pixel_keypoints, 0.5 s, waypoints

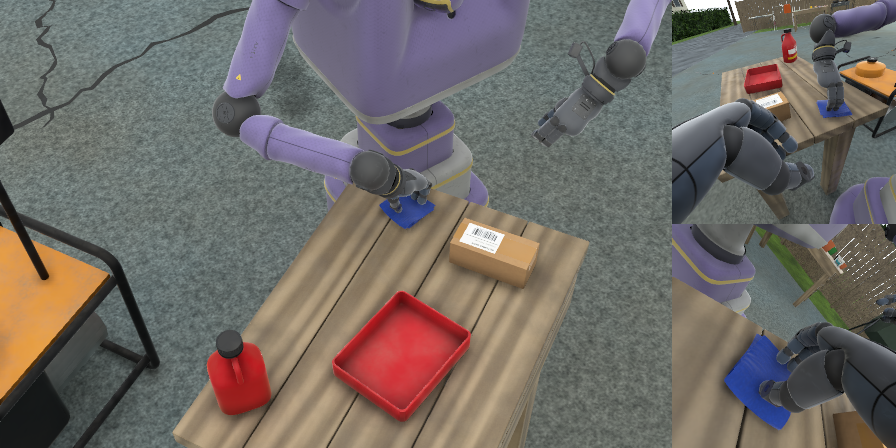R 142 -38 1730, 11 68 73, 74 -54 39, 31, tips 27 25 106, 26 72 107, 7 72 107. L 402 -177 1677, -38 39 84, 50 -68 54, 20, tips 27 -16 106, 26 -52 107, 7 -52 107. Camera 2112, -6 -65 -75

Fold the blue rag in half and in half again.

R566408502560483502578463502t500500500i500500500m500500500 L743316500708352501700373499t500500500i500499500m500499500
